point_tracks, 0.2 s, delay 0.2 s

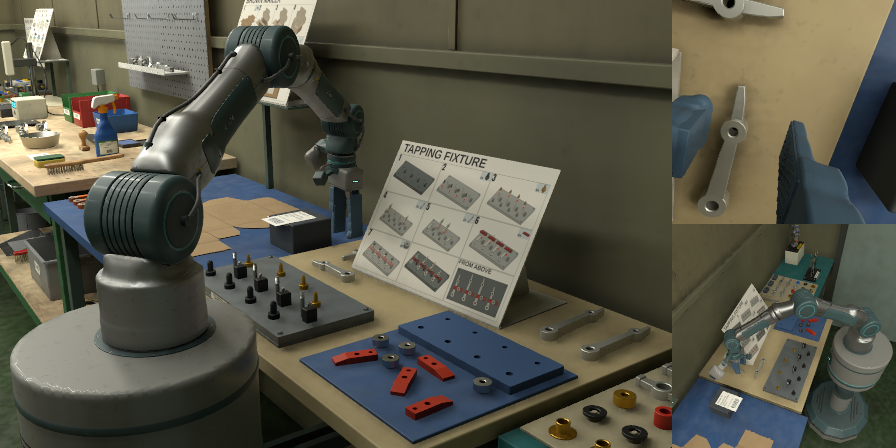R 9 8 1761, -2 95 32, -53 -28 80, 51. Base. Camera 560, -3 -96 -28
0: (340.3, 175.8, 1.722)
1: (347.5, 231.1, 1.732)
2: (330.8, 222.1, 1.789)
base: (0.000, 0.000, 0.000)

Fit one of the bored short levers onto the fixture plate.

0: (358.4, 179.3, 1.752)
1: (366.0, 233.7, 1.762)
2: (349.0, 225.0, 1.819)
